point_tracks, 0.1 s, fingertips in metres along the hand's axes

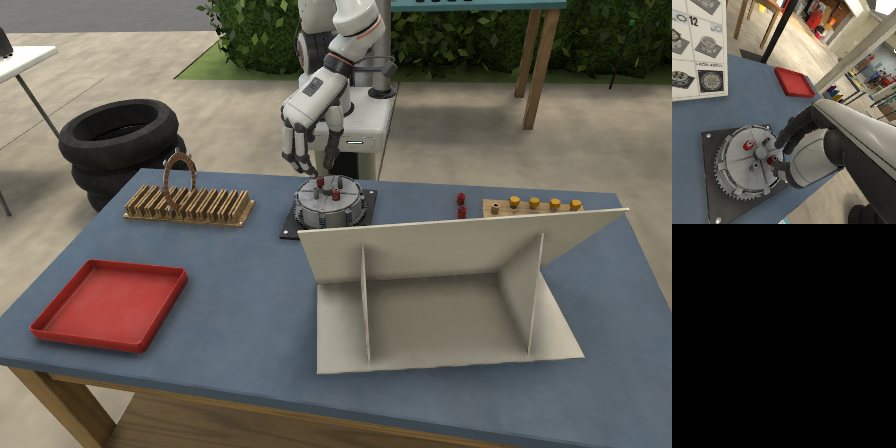R -37 -128 971, 7 77 64, -83 40 -39, 22, tips 22 45 176, 33 88 178, 9 88 177, -14 57 94, -30 56 84. Base. Camera 636, -7 -77 -64
0: (312.6, 112.2, 0.894)
1: (326.2, 160.3, 0.979)
2: (309.8, 167.0, 0.963)
3 thumb: (0.022, 0.045, 0.176)
4 index: (0.033, 0.088, 0.178)
5 middle: (0.009, 0.088, 0.177)
6 ring: (-0.014, 0.057, 0.094)
7 little: (-0.030, 0.056, 0.084)
base: (0.000, 0.000, 0.000)

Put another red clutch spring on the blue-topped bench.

0: (313.1, 114.0, 0.897)
1: (326.4, 161.9, 0.981)
2: (310.1, 168.6, 0.965)
6 ring: (-0.014, 0.057, 0.093)
7 little: (-0.030, 0.056, 0.083)
